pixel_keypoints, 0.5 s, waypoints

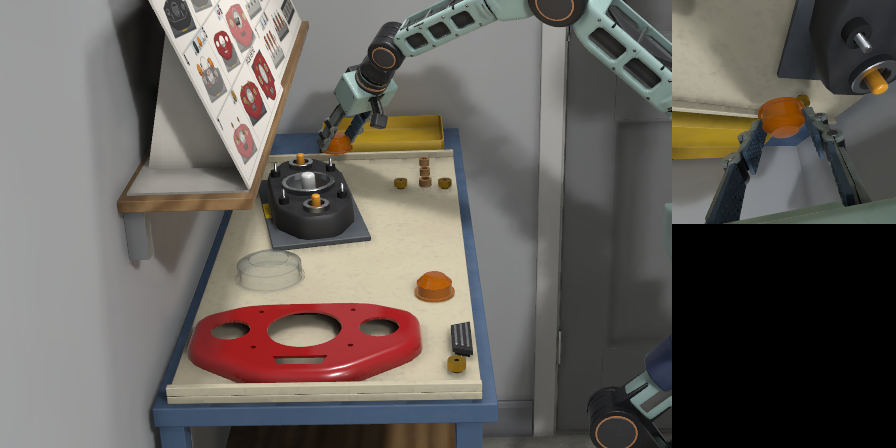R 5 -172 2198, -33 50 80, -82 27 -50, 52. Base. Camera 809, -5 -92 -40

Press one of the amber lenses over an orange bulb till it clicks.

R503297469483351466463365461
